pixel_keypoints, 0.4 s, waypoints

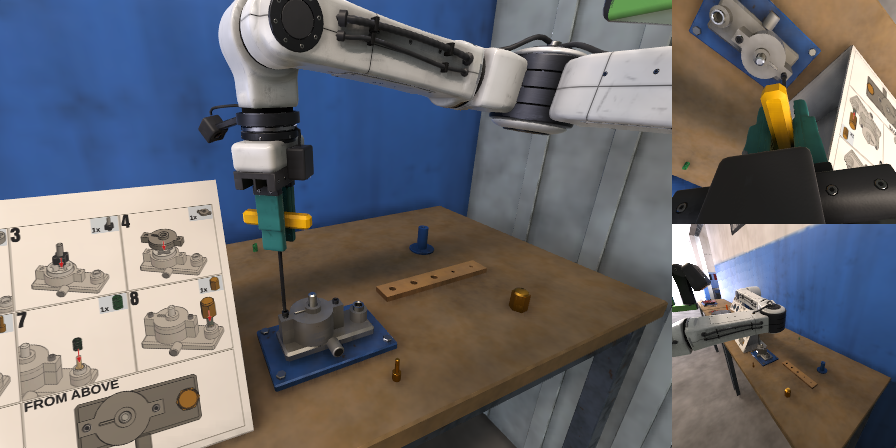R -73 15 422, 2 93 37, -26 36 -89, 20. Base. Camera 364, -2 -93 -37

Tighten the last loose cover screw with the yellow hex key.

R435377501447515481440524523 B500500500
